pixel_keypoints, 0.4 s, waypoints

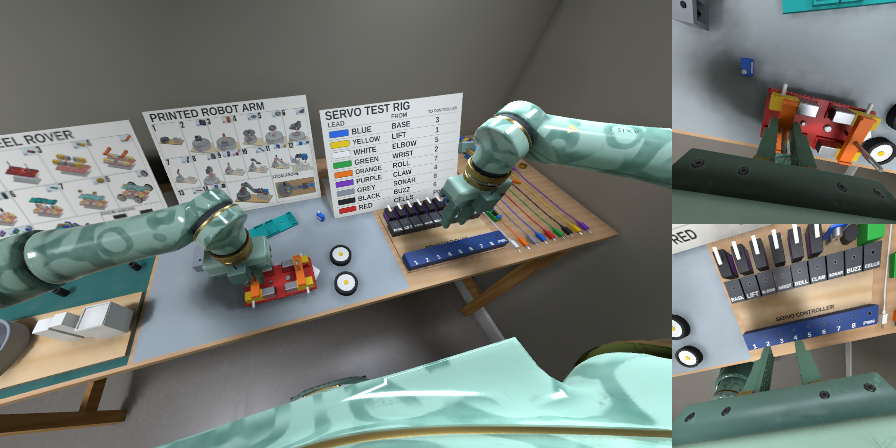R 268 -9 509, 0 62 79, 97 -21 16, 31. L -182 122 497, -1 62 78, 97 -20 16, 17. Base. Camera 535, 0 -62 -78

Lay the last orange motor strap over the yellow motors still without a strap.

R643432501606496500626490500 L399538504429577505406584501 B500500500
